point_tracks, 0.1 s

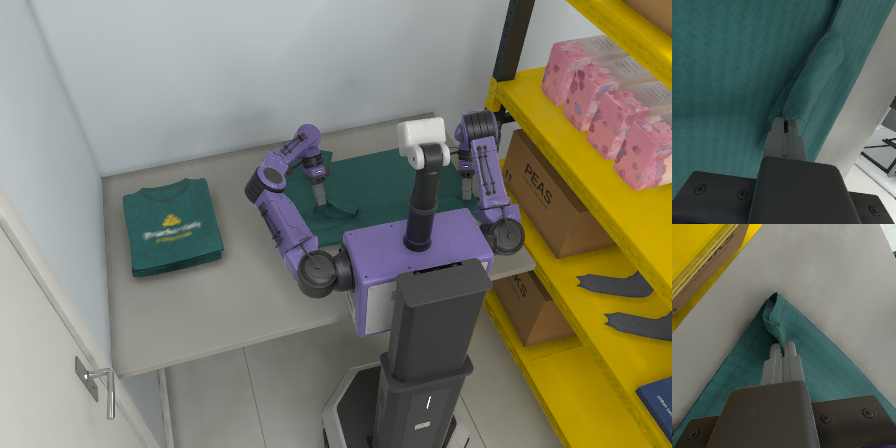R 437 -95 1939, 3 96 27, -36 27 -90, 3. L -49 -76 1899, 20 92 32, 33 25 -91, 3. Base. Camera 1423, 0 -67 -75
0: (467.0, 158.8, 1.907)
1: (466.5, 193.7, 1.950)
2: (465.4, 195.3, 1.929)
10: (312.0, 164.7, 1.860)
11: (321.0, 200.5, 1.889)
12: (318.9, 199.1, 1.910)
base: (0.000, 0.000, 0.000)

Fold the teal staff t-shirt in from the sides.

0: (466.0, 159.2, 1.927)
1: (465.8, 194.7, 1.957)
2: (464.5, 195.5, 1.938)
10: (310.1, 167.0, 1.893)
11: (320.1, 202.3, 1.912)
12: (318.2, 201.6, 1.931)
